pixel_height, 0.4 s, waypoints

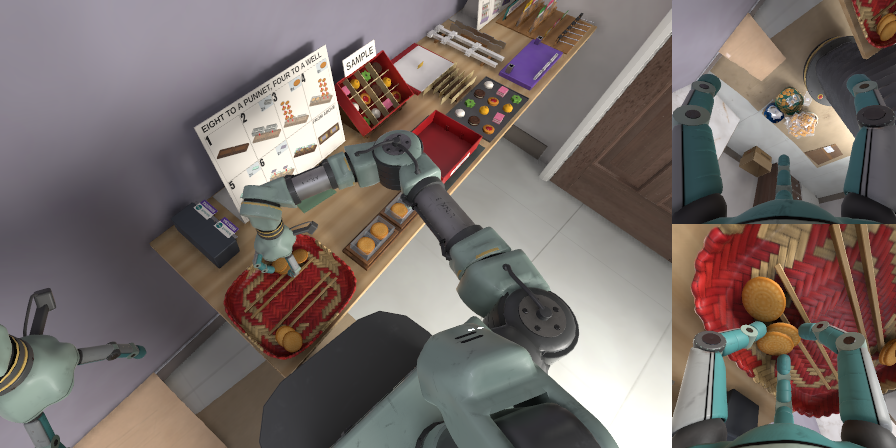R -92 848 405, 11 99 -9, -21 -6 -97, 43, tips 0 -31 146, 24 14 146, -26 14 146. L -328 579 80, 0 100 0, 77 0 63, 142, tips 0 82 147, 71 -41 147, -71 -41 147. Base. Camera 873, 4 85 53, 100 -5 0

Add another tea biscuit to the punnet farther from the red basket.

R281270024500500501485t500506498i497497499m503497499 L079389294500500500500 B500500500
